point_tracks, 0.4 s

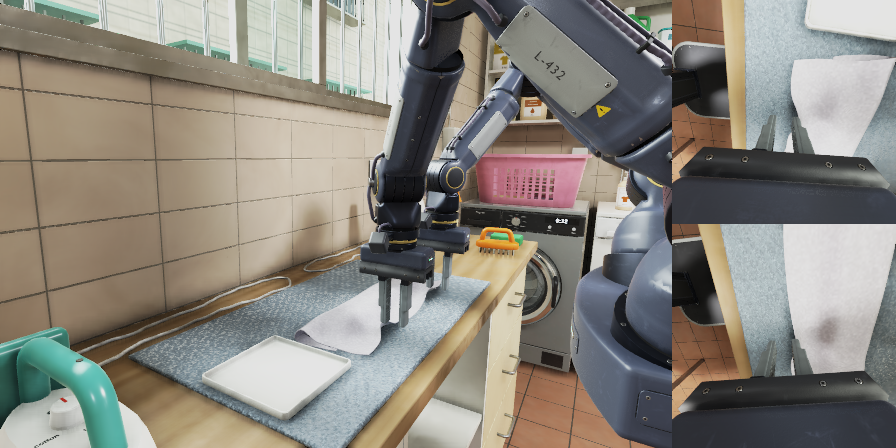R 215 124 860, -1 99 17, -85 -10 51, 22. L 97 154 676, -1 98 18, -86 -10 50, 22. Base. Camera 305, 1 -99 -17
0: (439.6, 225.7, 0.839)
1: (446.4, 283.1, 0.849)
2: (427.2, 279.8, 0.870)
10: (395.7, 245.5, 0.655)
11: (382.1, 313.1, 0.687)
12: (405.2, 318.3, 0.666)
base: (0.000, 0.000, 0.000)

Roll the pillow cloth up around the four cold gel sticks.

0: (419.6, 209.7, 0.842)
1: (435.8, 268.6, 0.842)
2: (399.1, 262.8, 0.884)
10: (376.2, 222.3, 0.681)
11: (354.1, 286.6, 0.723)
12: (396.9, 294.8, 0.681)
